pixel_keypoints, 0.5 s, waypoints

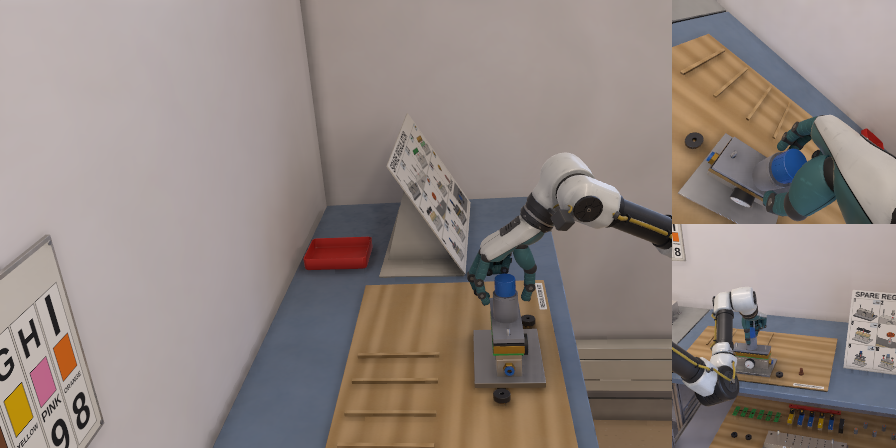R 288 120 1279, 12 92 38, -98 6 18, 51, tips 15 14 124, 24 80 125, 6 80 125, -10 40 66, -22 39 59. Base. Camera 776, -12 -92 -39

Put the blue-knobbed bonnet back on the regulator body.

R665513501679608504656609500t502527495i499484498m500485497r500500497l501500497 B500500500
